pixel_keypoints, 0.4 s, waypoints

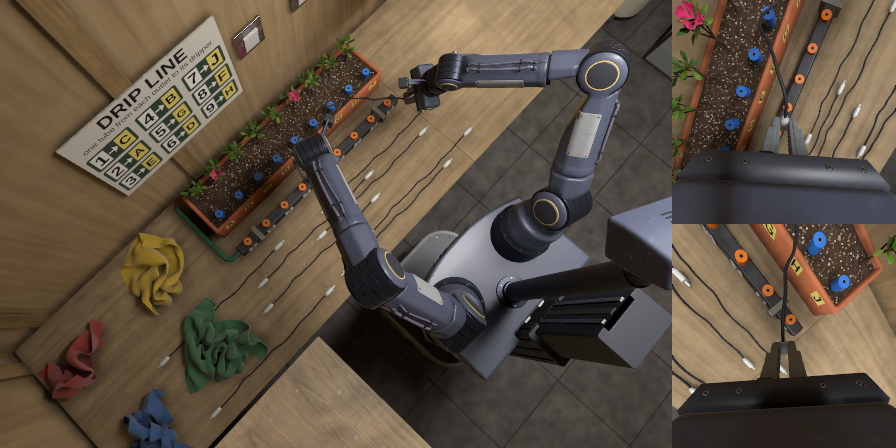R 207 -359 1279, -30 0 95, -19 -98 -6, 11. L -49 -171 1193, 0 -7 100, 89 45 4, 11. Base. Camera 1307, 0 -21 -98

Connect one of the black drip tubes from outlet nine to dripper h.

R597292507570314499569303500 L485380503492376499484373499 B500500500
